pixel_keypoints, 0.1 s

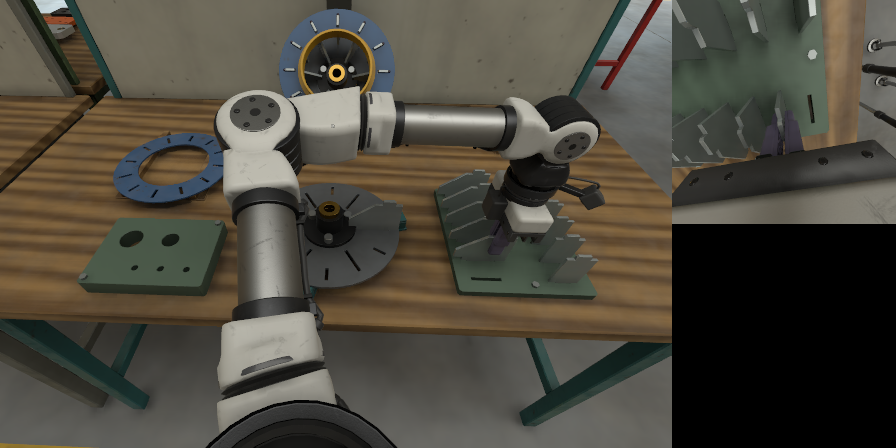R 274 36 572, 0 68 73, -4 73 -68, 5. Base. Camera 501, 0 -68 -73

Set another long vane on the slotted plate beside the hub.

R686450494656521492659534498
